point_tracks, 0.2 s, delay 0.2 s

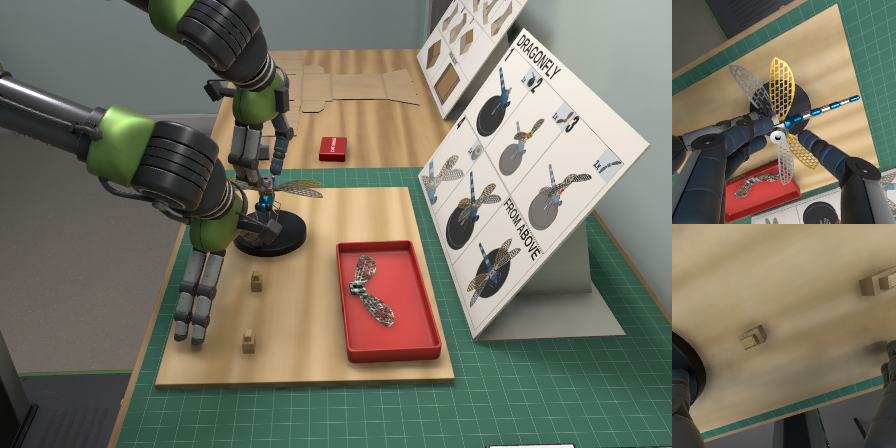R -144 88 831, 1 83 55, -30 53 -79, 126, tips 0 -103 127, 12 102 129, -12 101 129. L -100 -74 899, 1 84 54, 49 -48 73, 30, tips 0 24 145, 12 -20 145, -12 -26 147. Base. Camera 544, 0 -84 -54
0: (216.2, 213.6, 0.764)
1: (248.7, 257.8, 0.889)
2: (200.8, 325.9, 0.773)
3: (0.000, -0.103, 0.127)
4: (0.012, 0.102, 0.129)
5: (-0.012, 0.101, 0.129)
10: (259.2, 92.0, 0.834)
11: (275.0, 164.6, 0.917)
12: (255.2, 178.9, 0.881)
13: (0.000, 0.024, 0.145)
14: (0.012, -0.020, 0.145)
15: (-0.012, -0.026, 0.147)
base: (0.000, 0.000, 0.000)

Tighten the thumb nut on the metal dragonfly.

0: (217.4, 216.5, 0.769)
1: (248.2, 263.5, 0.892)
2: (199.5, 328.7, 0.773)
3: (0.000, -0.096, 0.131)
5: (-0.012, 0.102, 0.129)
10: (260.3, 92.2, 0.833)
11: (276.4, 164.4, 0.917)
12: (255.7, 179.6, 0.879)
13: (0.000, 0.026, 0.145)
14: (0.012, -0.025, 0.147)
15: (-0.012, -0.024, 0.147)
base: (0.000, 0.000, -0.001)
